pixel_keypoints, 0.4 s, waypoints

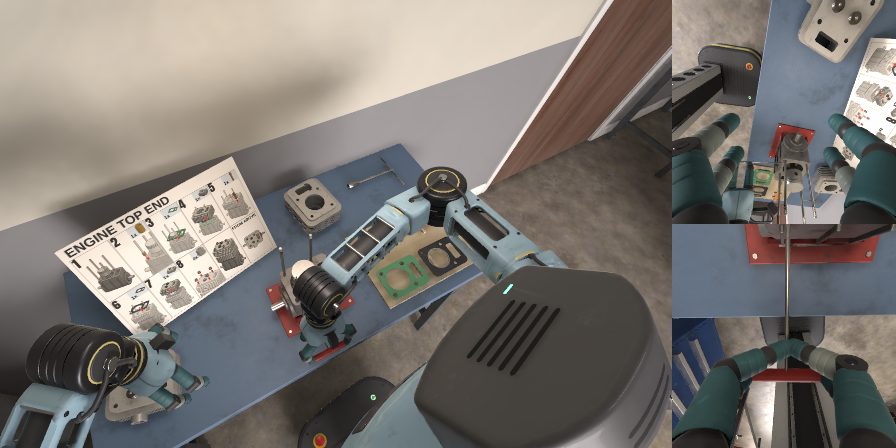R -24 255 757, 2 64 77, 88 -38 30, 0, tips 19 1 124, 19 9 128, -19 44 131, -19 -40 131. L -266 239 591, 9 41 91, -68 -63 36, 82, tips 19 49 131, 19 -49 131, -19 -49 131, -19 49 131. Base. Camera 923, 6 -54 -84

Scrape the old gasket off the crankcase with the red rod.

R497632513495673509503667509t500527478i500457456m500432463r500564462 L299704500326674501359749498t500500500i500500500m500500500r500500500 B500500500
